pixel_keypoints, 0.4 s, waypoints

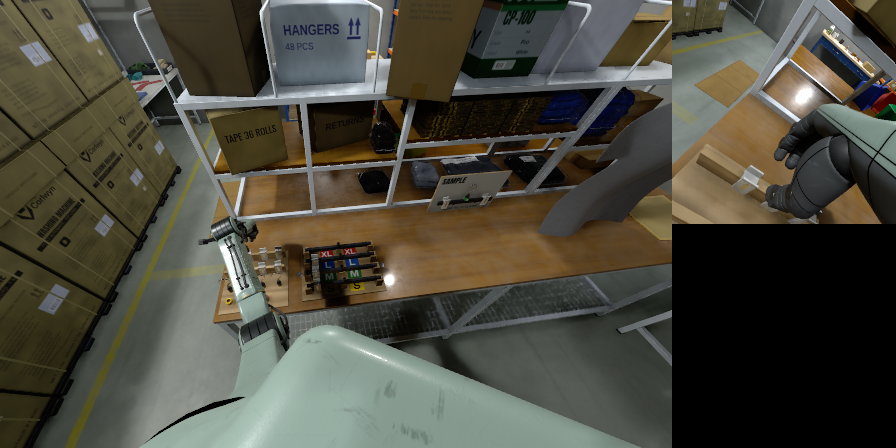R -367 82 958, 0 66 75, -12 -74 66, 33, tips 20 30 149, 31 82 150, 8 82 150, -13 48 79. Base. Head -69 49. Camera 911, 0 -66 -75

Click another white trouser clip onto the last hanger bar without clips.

R400507527408542526410527524t500500500i500499500r500500500 B500500500
